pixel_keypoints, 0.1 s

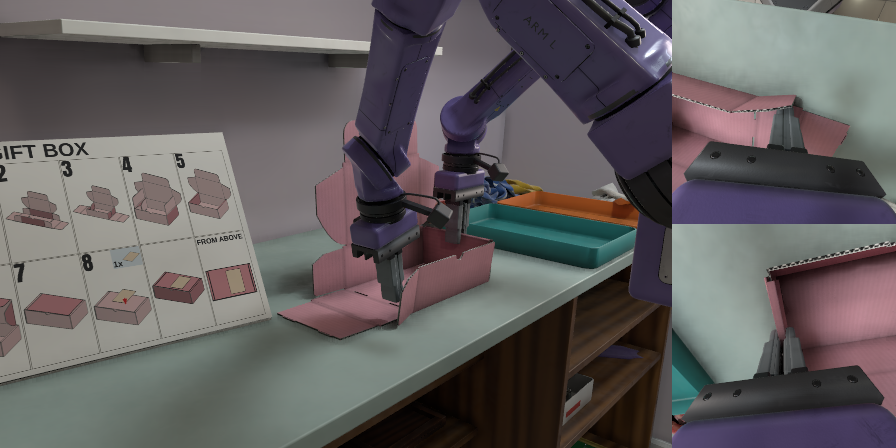R 222 22 1189, -3 97 23, -69 15 -71, 8. L 83 99 941, 14 91 39, -67 38 -63, 0. Base. Camera 1166, 2 -97 -23

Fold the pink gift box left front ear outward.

R622422501621515498614518503 L549489498554605497563594500 B500500500
